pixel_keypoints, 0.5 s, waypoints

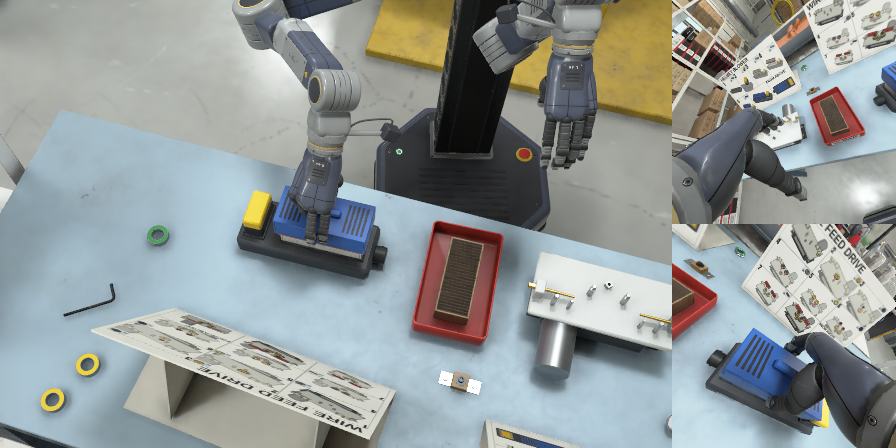R -18 -13 1361, 1 47 88, -28 85 -45, 68, tips 15 6 125, 23 89 126, 6 89 125, -10 42 56, -22 42 51. L 333 -147 1241, 1 48 88, 4 -88 47, 96, tips 15 12 123, 21 -106 124, 4 -106 125, -13 -107 122, -28 -104 102. Camera 2165, -1 -48 -88

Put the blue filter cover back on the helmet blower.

R486439506494465503483519508t503543491i499477498m500477496r500500501l500500500 L725289500
